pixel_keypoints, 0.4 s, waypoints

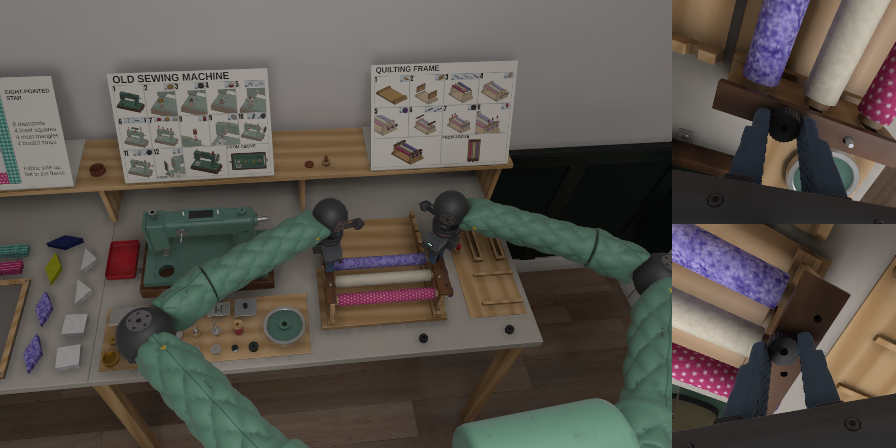R 280 89 1531, -4 62 78, 69 -55 47, 23. L -21 108 1502, -3 61 79, 23 77 -59, 23. Base. Camera 1391, 4 -62 -78

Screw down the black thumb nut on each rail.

R606507500593544507604546493 L492518501487564503496551498 B500500499
